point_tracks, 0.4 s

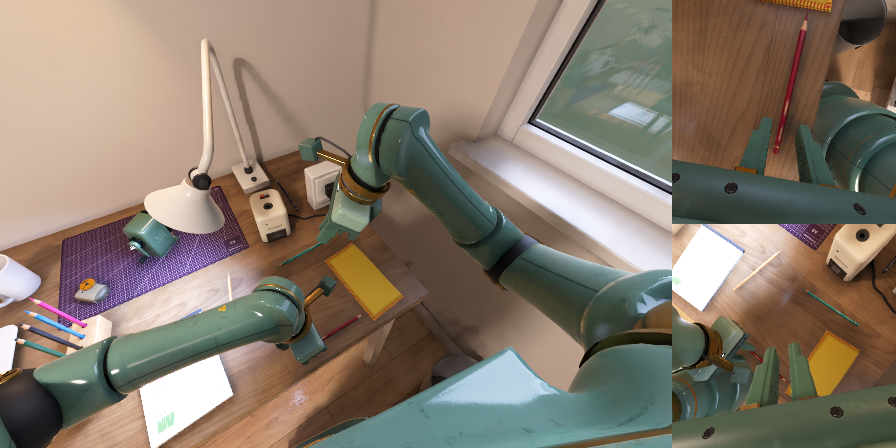R -18 14 473, -41 54 73, 14 -76 64, 12. L -46 233 560, 20 53 82, 51 66 -55, 26. Base. Head -22 50. Camera 626, 0 -64 -77
0: (357.1, 187.0, 0.385)
1: (322.9, 238.3, 0.463)
2: (325.9, 223.8, 0.484)
10: (293.2, 322.7, 0.461)
11: (317.9, 346.3, 0.547)
12: (307.4, 326.3, 0.573)
base: (0.000, 0.000, 0.000)
head: (-0.387, 0.873)

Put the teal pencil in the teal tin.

0: (356.9, 187.0, 0.385)
1: (322.7, 238.3, 0.463)
2: (325.8, 223.8, 0.484)
10: (293.9, 329.7, 0.482)
11: (317.6, 351.2, 0.569)
12: (307.3, 331.8, 0.594)
